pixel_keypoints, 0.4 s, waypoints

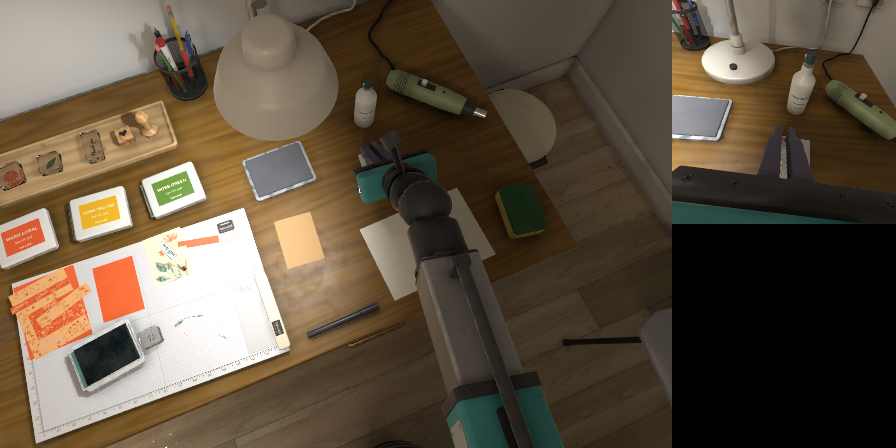R 65 -139 961, -24 -42 88, 95 -29 11, 9. Camera 900, 1 -33 -94

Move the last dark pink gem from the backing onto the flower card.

R543418469515390473527383472
